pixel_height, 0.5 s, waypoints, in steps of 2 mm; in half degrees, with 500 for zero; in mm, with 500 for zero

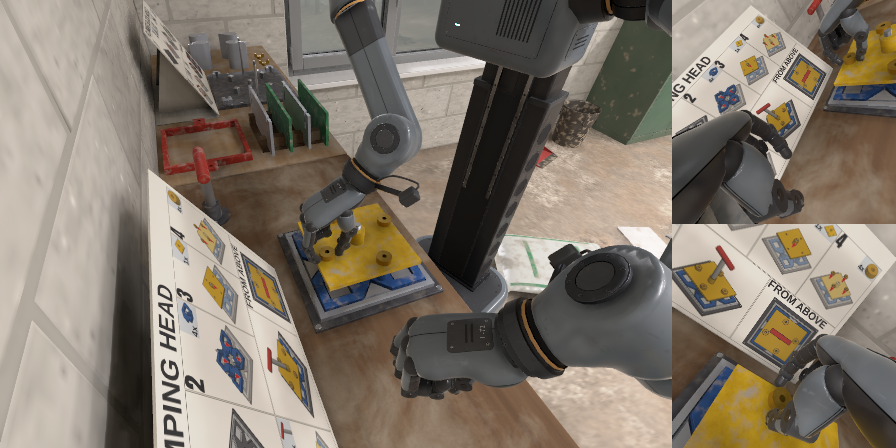R -7 464 452, 0 100 0, -96 0 -29, 15, tips 17 24 124, 25 66 124, 6 45 63, -14 43 56. L 116 410 201, 0 100 0, 97 0 -24, 24, tips 17 -19 124, 26 -74 125, 6 -44 75, -13 -41 66. Camera 1324, 2 66 75, 100 -2 0

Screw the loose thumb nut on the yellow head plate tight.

R324251430500389500501t499499499i500502500m500500500r500500500 L428375457500500500501t500500500i500500500m500500500r500500500
